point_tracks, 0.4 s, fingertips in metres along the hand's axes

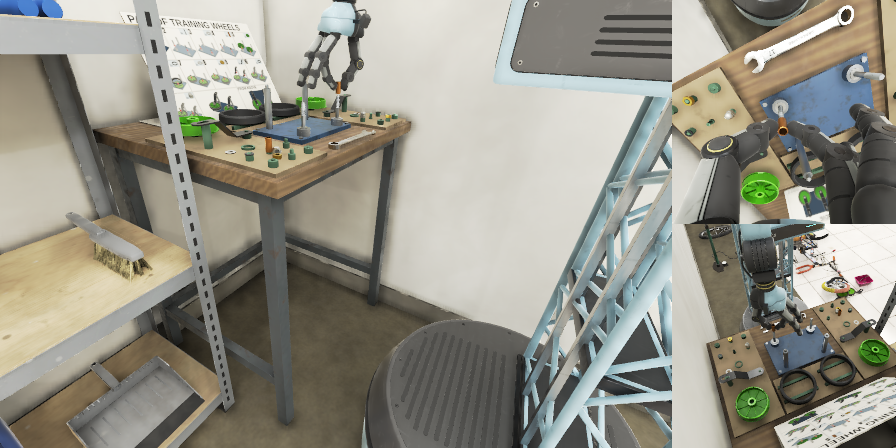R 6 -385 868, -8 88 46, -85 18 -49, 9, tips 0 -19 175, 30 94 176, 0 13 178, -30 95 177. Base. Camera 1012, 3 -87 -49
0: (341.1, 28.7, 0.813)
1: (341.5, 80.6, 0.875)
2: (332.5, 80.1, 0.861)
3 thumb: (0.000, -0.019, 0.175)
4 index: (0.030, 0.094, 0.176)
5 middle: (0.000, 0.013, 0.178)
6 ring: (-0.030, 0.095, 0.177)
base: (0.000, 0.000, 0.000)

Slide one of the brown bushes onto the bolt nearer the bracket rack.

0: (341.0, 31.2, 0.816)
1: (340.1, 82.6, 0.876)
2: (333.8, 82.4, 0.866)
3 thumb: (0.000, -0.012, 0.173)
5 middle: (0.000, 0.001, 0.173)
6 ring: (-0.030, 0.094, 0.177)
